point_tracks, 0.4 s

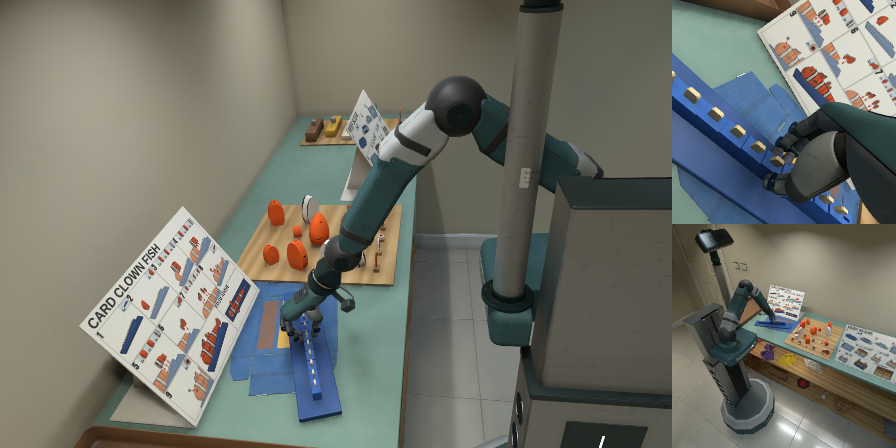R -69 246 1091, 13 77 62, -98 17 -1, 17, tips 15 29 124, 24 60 126, 7 61 125. Base. Camera 1637, -9 -85 -52
0: (294.6, 296.8, 1.016)
1: (312.5, 331.5, 1.091)
2: (296.4, 334.3, 1.091)
3: (0.015, 0.029, 0.124)
4: (0.024, 0.060, 0.126)
5: (0.007, 0.061, 0.125)
base: (0.000, 0.000, 0.000)

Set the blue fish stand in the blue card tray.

0: (294.7, 297.0, 1.016)
1: (326.8, 329.1, 1.092)
2: (282.4, 337.1, 1.091)
3: (0.015, -0.005, 0.124)
4: (0.024, 0.096, 0.126)
5: (0.006, 0.095, 0.126)
